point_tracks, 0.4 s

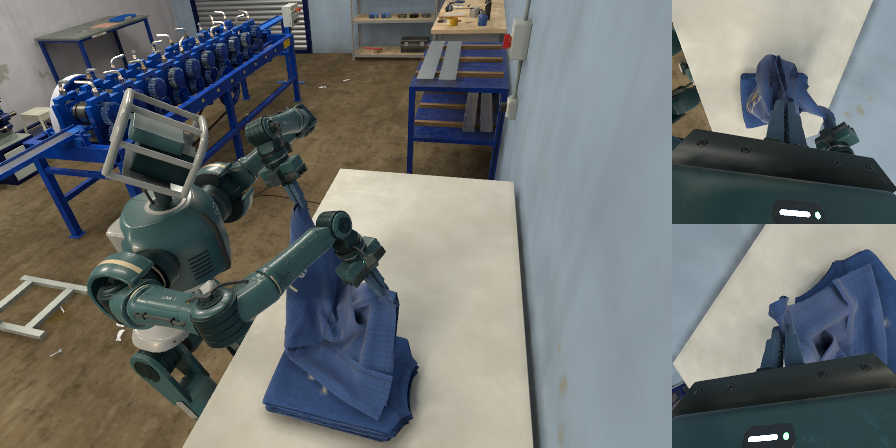R 106 152 1018, 53 72 45, -62 69 -37, 5. L -92 -55 1137, 44 82 36, 80 -18 -57, 3. Base. Camera 1817, -7 -81 -58
0: (354.1, 252.8, 0.964)
1: (383.4, 283.9, 1.023)
2: (377.2, 291.9, 1.013)
10: (277.4, 162.2, 1.094)
11: (303.1, 201.3, 1.130)
12: (296.5, 203.1, 1.143)
base: (0.000, 0.000, 0.000)

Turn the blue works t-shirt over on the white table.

0: (348.7, 244.3, 0.927)
1: (380.3, 277.3, 0.983)
2: (374.7, 283.8, 0.978)
10: (283.1, 158.2, 1.107)
11: (305.4, 199.7, 1.130)
12: (300.6, 200.8, 1.144)
